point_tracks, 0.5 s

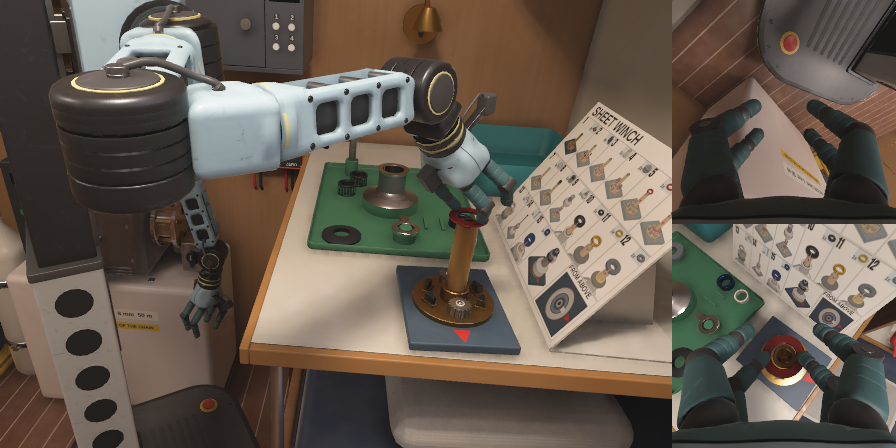R 195 -35 694, 49 50 71, 60 39 -69, 60, tips 19 -38 131, 19 38 131, -19 23 133, -19 -24 133. L -364 276 1346, -23 89 39, -59 19 -79, 46, tips 19 31 131, 19 -31 131, -19 -31 131, -19 31 131. Base. Camera 1358, 5 -88 -47
0: (445.7, 145.5, 0.609)
1: (452.2, 188.0, 0.722)
2: (497.6, 208.3, 0.667)
3: (0.019, -0.038, 0.131)
4: (0.019, 0.038, 0.131)
5: (-0.019, 0.023, 0.133)
6: (-0.019, -0.024, 0.133)
10: (207.2, 287.3, 1.300)
11: (191.4, 328.7, 1.320)
12: (210.9, 320.2, 1.372)
13: (0.019, 0.031, 0.131)
14: (0.019, -0.031, 0.131)
15: (-0.019, -0.031, 0.131)
16: (-0.019, 0.031, 0.131)
base: (0.000, 0.000, 0.000)

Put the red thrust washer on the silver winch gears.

0: (447.1, 147.9, 0.611)
1: (452.7, 190.8, 0.724)
2: (498.0, 211.3, 0.668)
5: (-0.019, 0.010, 0.130)
6: (-0.019, -0.011, 0.130)
10: (207.2, 287.4, 1.300)
11: (191.4, 328.8, 1.320)
12: (210.9, 320.2, 1.373)
14: (0.019, -0.031, 0.132)
15: (-0.019, -0.031, 0.132)
16: (-0.019, 0.032, 0.132)
